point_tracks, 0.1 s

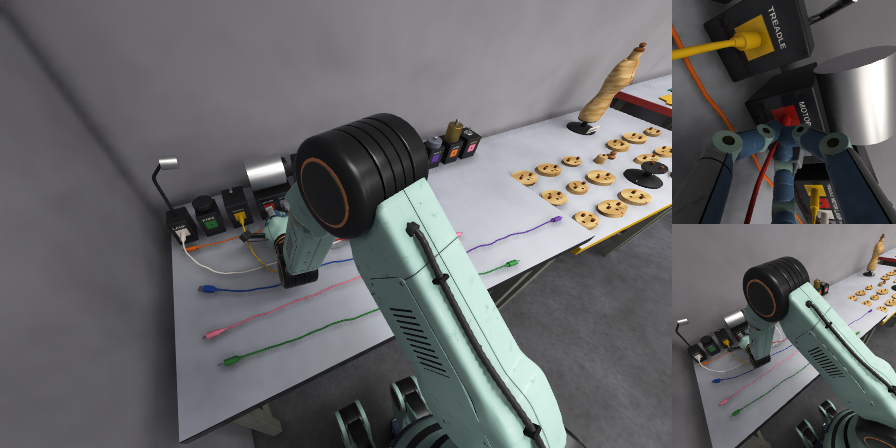R -183 -29 754, -40 -50 77, 63 -76 -16, 0, tips 0 -10 147, 1 0 143, -9 5 148. Base. Camera 593, 0 -67 -74
0: (281.7, 235.1, 0.661)
1: (269.6, 215.6, 0.755)
2: (273.7, 210.3, 0.752)
3: (0.000, -0.010, 0.147)
4: (0.001, 0.000, 0.143)
5: (-0.009, 0.005, 0.148)
base: (0.000, 0.000, 0.000)

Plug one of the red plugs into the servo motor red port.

0: (280.7, 233.4, 0.668)
1: (268.7, 214.3, 0.762)
2: (273.0, 208.8, 0.759)
3: (0.000, -0.006, 0.145)
4: (0.013, 0.009, 0.150)
5: (-0.004, 0.003, 0.145)
